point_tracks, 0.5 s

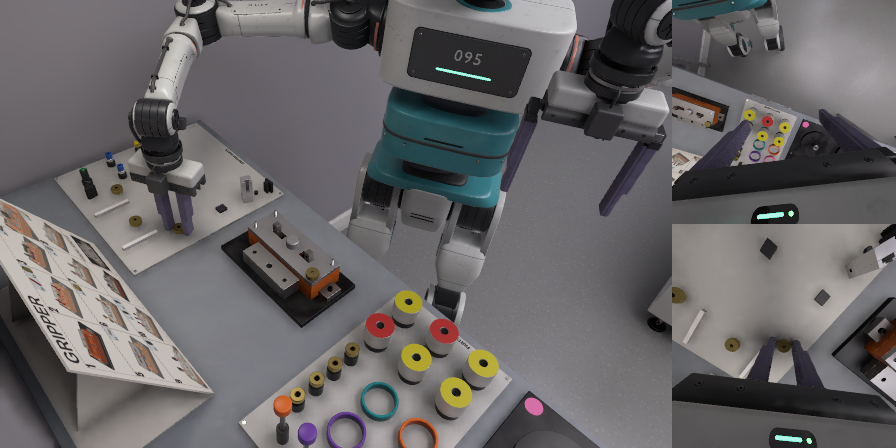R -323 3 1008, -8 70 71, 96 25 -14, 32. L 314 -45 701, -8 70 71, 95 26 -15, 128. Base. Camera 1613, 8 -70 -71
0: (168.1, 179.8, 0.924)
1: (166.2, 221.4, 1.012)
2: (189.2, 227.7, 1.005)
10: (592.7, 120.0, 0.616)
11: (608.9, 204.8, 0.689)
12: (502.8, 178.9, 0.712)
base: (0.000, 0.000, 0.000)

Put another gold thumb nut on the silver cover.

0: (168.1, 179.9, 0.923)
1: (173.2, 223.4, 1.010)
2: (182.1, 225.8, 1.007)
